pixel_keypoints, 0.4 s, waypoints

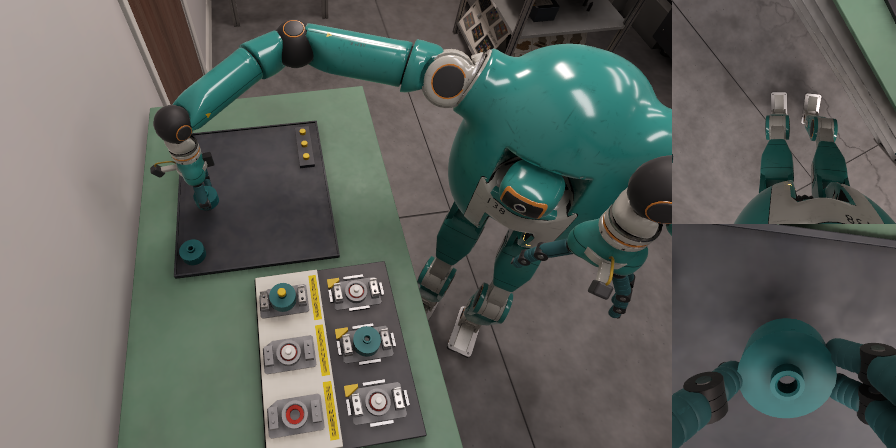R -310 -68 1037, 0 52 85, -31 -81 50, 45, tips 0 -31 145, 12 31 146, -12 32 146. L 353 88 666, 0 53 85, -87 -42 26, 126, tips 0 75 145, 12 -74 147, -12 -74 147. Base. Camera 916, 1 -53 -85

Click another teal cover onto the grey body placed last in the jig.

R375428414390492426386465421t500530489i500475493m500474492 L771527500
